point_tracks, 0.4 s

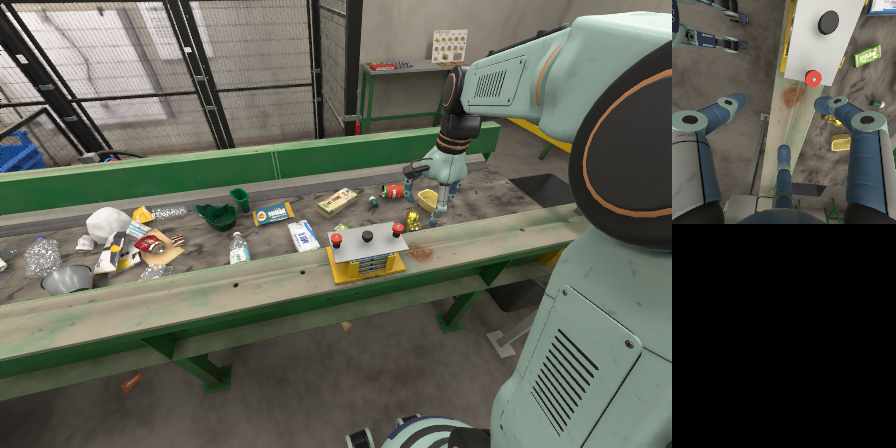R 226 -46 584, 0 70 71, 12 -70 70, 83, tips 0 -55 147, 40 23 147, -40 23 147. Base. Camera 639, 0 -70 -71
0: (444.8, 159.6, 0.499)
1: (432.1, 218.7, 0.548)
2: (425.5, 190.8, 0.620)
3: (0.000, -0.055, 0.147)
4: (0.040, 0.023, 0.147)
5: (-0.040, 0.023, 0.147)
base: (0.000, 0.000, 0.000)

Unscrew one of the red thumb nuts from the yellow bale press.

0: (435.3, 163.9, 0.519)
1: (410.0, 211.8, 0.589)
2: (431.5, 200.7, 0.619)
3: (0.000, -0.038, 0.147)
4: (0.030, 0.017, 0.147)
5: (-0.030, 0.017, 0.147)
